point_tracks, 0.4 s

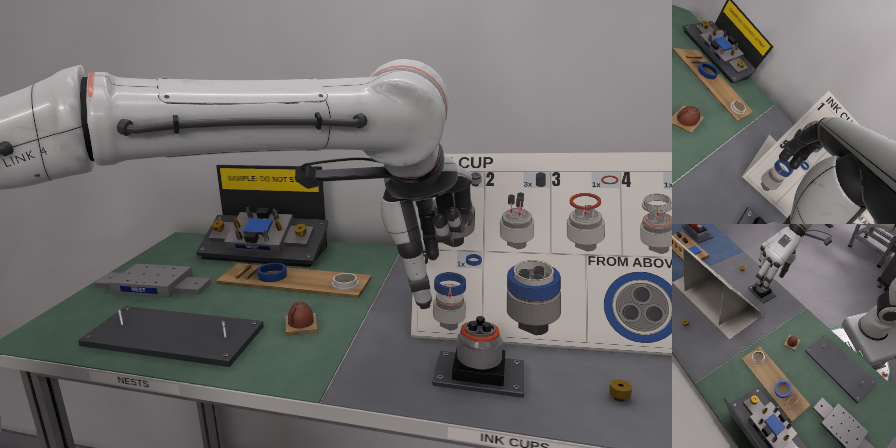R 119 64 767, 22 89 41, 15 -44 88, 96, tips 21 10 177, 34 128 178, 9 127 178, -14 57 94, -31 55 85. Camera 1350, -6 -94 -33
0: (406.9, 189.7, 0.718)
1: (421.0, 292.5, 0.716)
2: (422.2, 248.8, 0.819)
3: (0.021, 0.010, 0.177)
4: (0.034, 0.128, 0.178)
5: (0.009, 0.127, 0.178)
6: (-0.014, 0.057, 0.094)
7: (-0.031, 0.055, 0.085)

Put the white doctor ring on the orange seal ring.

0: (346.9, 178.3, 0.779)
1: (354.7, 268.4, 0.793)
2: (369.4, 236.8, 0.869)
3: (0.021, 0.018, 0.177)
4: (0.034, 0.109, 0.178)
5: (0.009, 0.115, 0.178)
7: (-0.030, 0.055, 0.085)
